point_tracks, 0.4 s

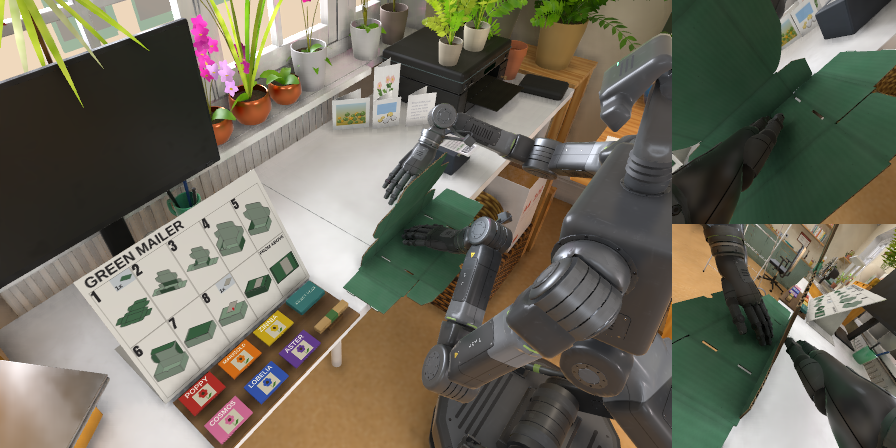R 224 -88 1294, -5 78 63, -65 45 -61, 28, tips 54 105 74, 27 143 97, 4 153 102, -17 145 97, -40 123 85. L 270 88 1193, -5 66 75, 67 58 -47, 30, tips 55 -104 74, 26 -144 96, 4 -153 102, -17 -144 98, -40 -123 85. Base. Camera 1609, -2 -72 -69
0: (420.5, 155.7, 1.218)
1: (418.1, 188.8, 1.308)
2: (408.9, 195.8, 1.279)
3: (0.054, 0.105, 0.074)
4: (0.027, 0.143, 0.097)
5: (0.004, 0.153, 0.102)
6: (-0.017, 0.145, 0.097)
7: (-0.040, 0.123, 0.085)
10: (448.1, 226.5, 1.103)
11: (444.8, 262.3, 1.181)
12: (430.2, 250.8, 1.205)
13: (0.055, -0.104, 0.074)
14: (0.026, -0.144, 0.096)
15: (0.004, -0.153, 0.102)
16: (-0.017, -0.144, 0.098)
17: (-0.040, -0.123, 0.085)
base: (0.000, 0.000, 0.000)

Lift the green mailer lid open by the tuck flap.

0: (425.7, 159.3, 1.215)
1: (423.1, 192.0, 1.306)
2: (413.5, 199.5, 1.275)
3: (0.060, 0.102, 0.074)
4: (0.027, 0.143, 0.096)
10: (446.4, 228.1, 1.111)
11: (443.2, 263.2, 1.188)
12: (432.9, 255.6, 1.206)
13: (0.056, -0.104, 0.074)
14: (0.026, -0.144, 0.097)
15: (0.007, -0.135, 0.118)
16: (-0.017, -0.144, 0.097)
